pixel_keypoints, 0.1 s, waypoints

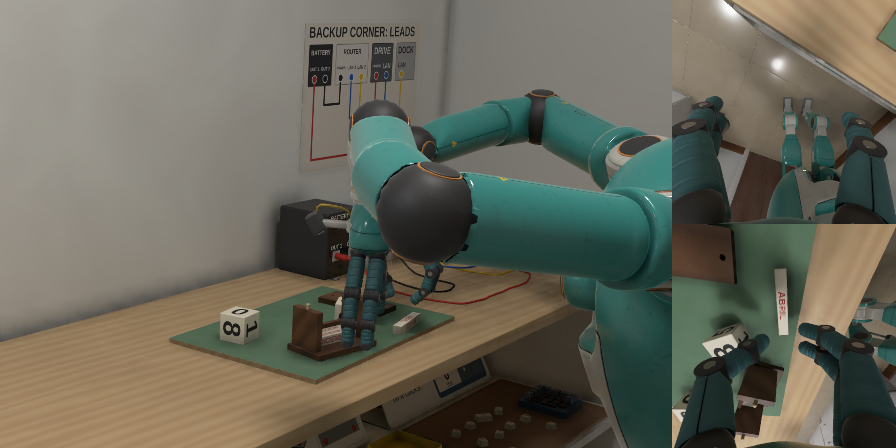R 110 109 1820, -5 98 21, 91 13 -39, 32, tips 0 -25 145, 12 24 146, -12 24 146. L 40 117 1377, -5 98 21, 20 -20 96, 126, tips 0 75 145, 12 -74 147, -12 -74 147. Camera 564, 5 -98 -21

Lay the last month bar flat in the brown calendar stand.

R570509503549612503581620502t500500500i500500500 L537498500
